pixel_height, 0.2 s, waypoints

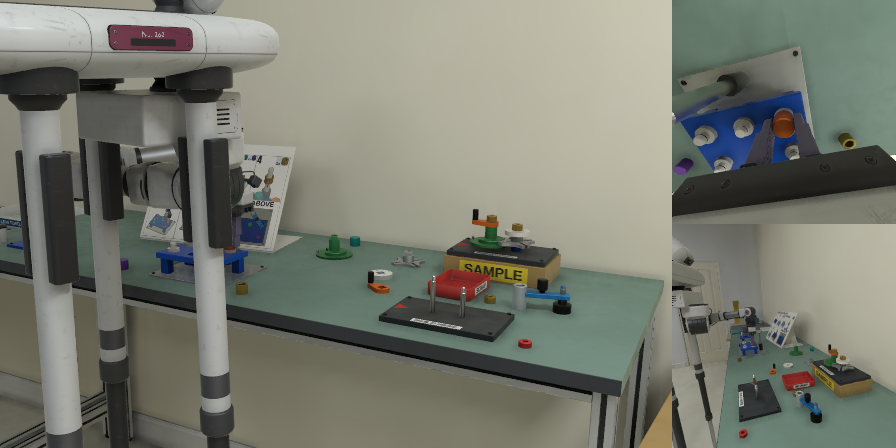R -248 418 1708, 1 100 0, 87 0 -48, 27. Base. Camera 500, 0 21 98, 100 -1 0

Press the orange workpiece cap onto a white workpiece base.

R228239085500500500473 B499500500
